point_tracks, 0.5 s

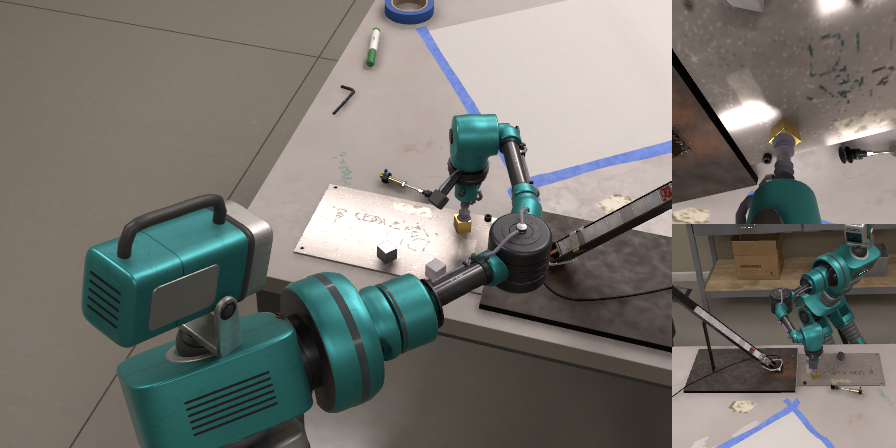R 225 -9 1974, 1 75 66, -91 -26 31, 0. Camera 1333, -2 -75 -66
0: (467.4, 164.5, 1.895)
1: (468.2, 219.2, 1.971)
2: (457.4, 216.3, 1.978)

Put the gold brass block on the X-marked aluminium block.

0: (460.0, 160.7, 1.839)
1: (461.4, 217.0, 1.915)
2: (450.3, 214.0, 1.922)
